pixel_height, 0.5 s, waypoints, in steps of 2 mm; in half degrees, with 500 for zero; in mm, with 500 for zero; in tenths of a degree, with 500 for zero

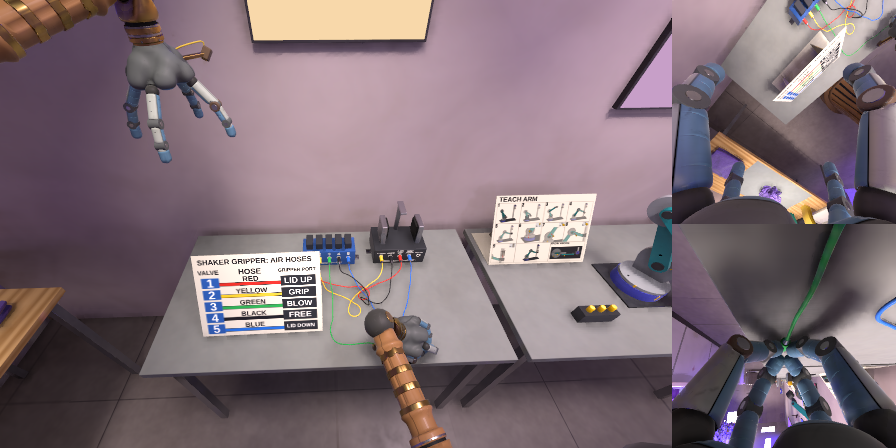R 307 957 402, 66 74 11, 44 -50 75, 7, tips 0 -14 177, 15 3 177, 0 12 176, -11 0 176. L -360 306 632, 0 100 0, 100 0 4, 195, tips 0 110 179, 110 0 179, 0 -110 179, -110 0 179. Base. Camera 982, 0 70 72, 100 0 0

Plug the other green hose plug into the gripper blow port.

R425344010500500500497t500500499i497497498m500498499r502500499 L183130338500500500500 B500500500
